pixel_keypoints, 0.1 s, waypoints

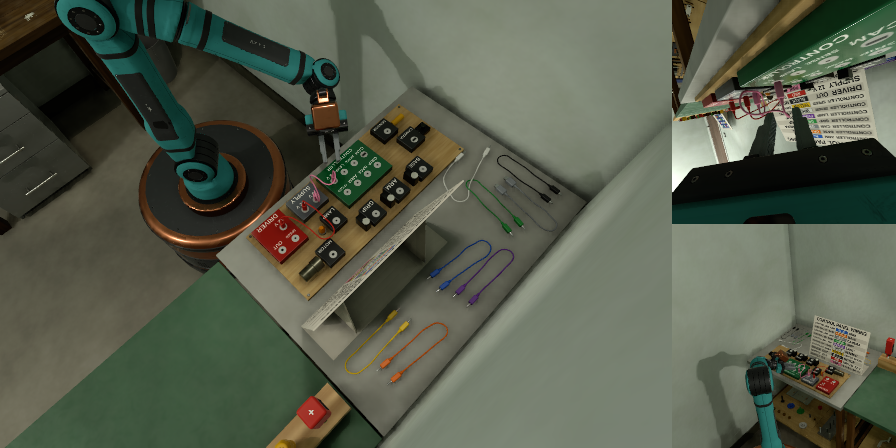R -12 -178 1128, 13 99 -7, 99 -14 -2, 24. Camera 1019, -7 -43 -90

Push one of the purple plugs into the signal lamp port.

R495325475491393476510390476
